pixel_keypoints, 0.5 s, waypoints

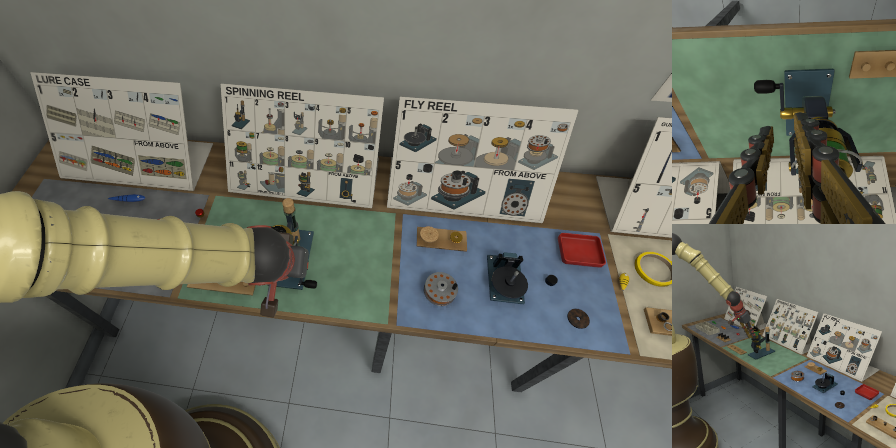R -86 83 840, 7 14 99, -99 -10 9, 21. Base. Camera 932, -2 -55 -84

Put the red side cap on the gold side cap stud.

R411516486436501493402501482 B500500500
